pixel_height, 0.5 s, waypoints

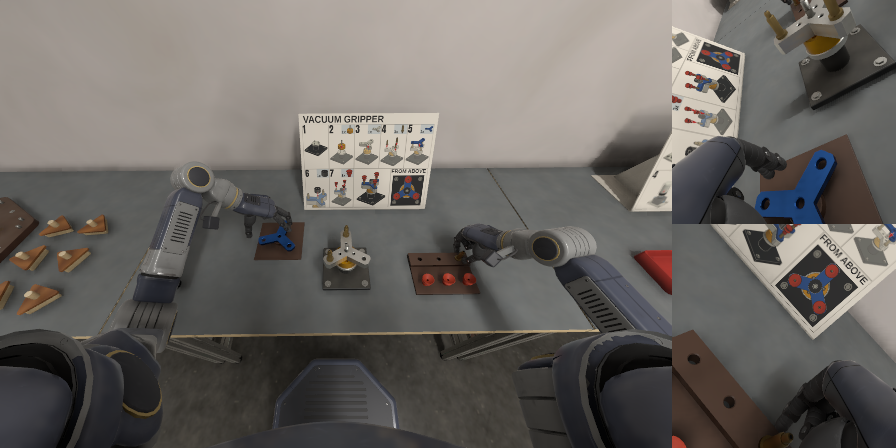R 352 547 318, 0 100 0, -30 0 95, 9, tips 15 30 124, 15 64 125, 6 44 74, -10 41 66, -21 39 60. L -196 529 387, 0 100 0, -97 0 -26, 96, tips 15 10 124, 23 -103 125, 6 -103 126, -10 -40 66, -22 -39 60. Base. Head 0 52. Camera 590, 0 79 61, 100 0 0

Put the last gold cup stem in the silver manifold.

R461253042500501500491t500506500i501492500m500500500r500500500l500500500 L268230061500500500500t500500500i500501500m500499500r500500499l500500500 B500500500
